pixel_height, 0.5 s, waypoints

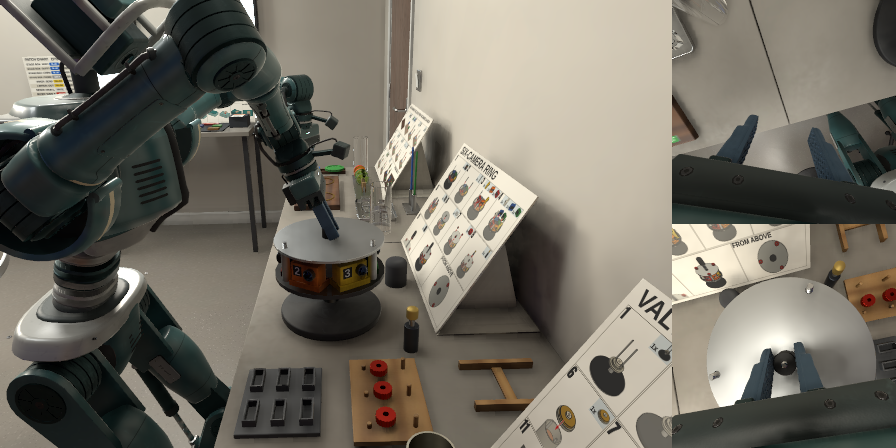R -15 325 782, 41 91 0, 1 0 -100, 25. L -93 308 1103, 0 100 0, -49 0 -87, 62. Base. Camera 505, -1 37 93, 100 2 0

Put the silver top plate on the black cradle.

R331229179500500500512 L301174197 B500500500
